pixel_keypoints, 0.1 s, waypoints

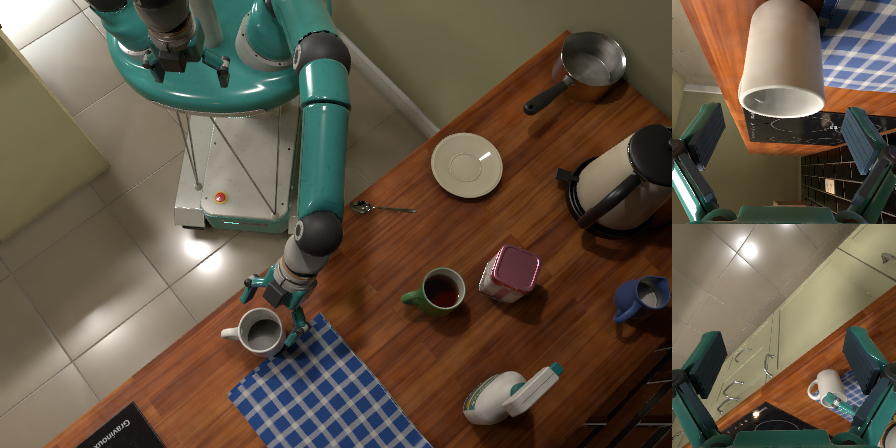R -239 -241 977, -1 32 95, 100 8 -2, 96. L -119 169 1026, -40 67 62, 74 64 -21, 96. Camera 1139, 1 -32 -95

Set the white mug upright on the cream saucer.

R339215500 L450591517451686516403622514
